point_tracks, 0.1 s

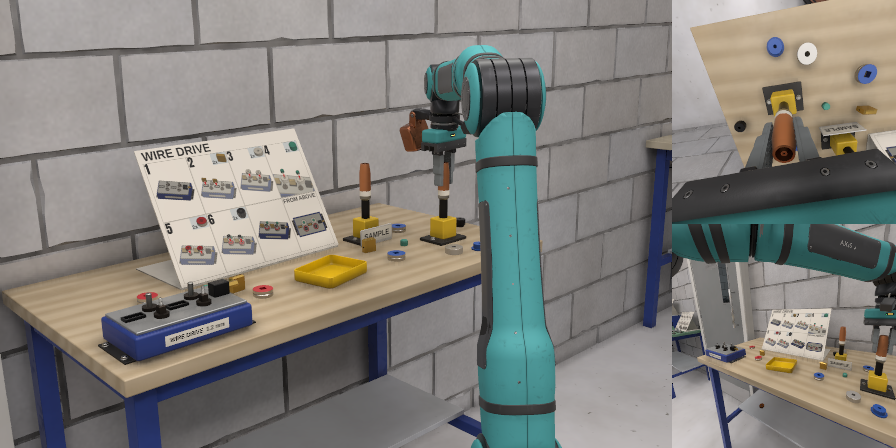R 252 -104 1810, 2 97 26, -71 20 -68, 26. Camera 517, -3 -97 -26
0: (443.4, 127.4, 1.779)
1: (448.6, 177.1, 1.826)
2: (436.5, 180.2, 1.795)

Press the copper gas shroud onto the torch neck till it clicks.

0: (443.5, 127.2, 1.780)
1: (450.3, 176.5, 1.830)
2: (435.0, 180.4, 1.791)
